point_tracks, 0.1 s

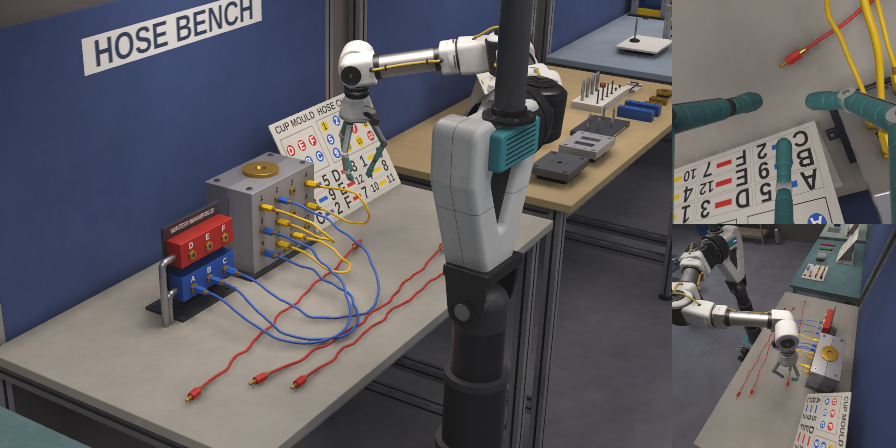R 50 -127 2678, 1 87 49, -100 2 -3, 43, tips 0 -28 200, 24 14 199, -24 14 199. Base. Camera 1159, 0 -92 -40
0: (355.7, 126.2, 2.620)
1: (368.4, 170.8, 2.679)
2: (342.7, 171.3, 2.677)
3: (0.000, -0.028, 0.200)
4: (0.024, 0.014, 0.199)
5: (-0.024, 0.014, 0.199)
base: (0.000, 0.000, 0.000)

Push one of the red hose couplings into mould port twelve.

0: (360.2, 148.9, 2.671)
1: (370.9, 195.9, 2.712)
2: (345.6, 194.0, 2.719)
